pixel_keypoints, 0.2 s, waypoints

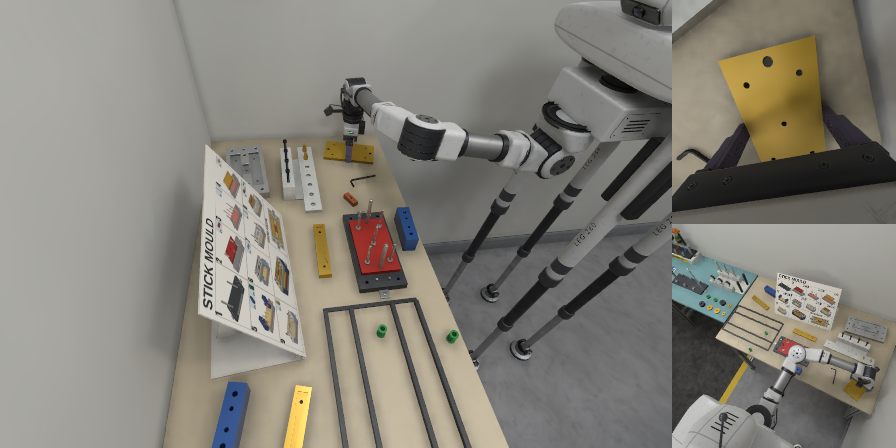R 48 -266 1174, -5 67 74, 10 -74 67, 100. Base. Camera 1564, 5 -67 -74

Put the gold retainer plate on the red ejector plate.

R515343500511402503513375497 B500500500
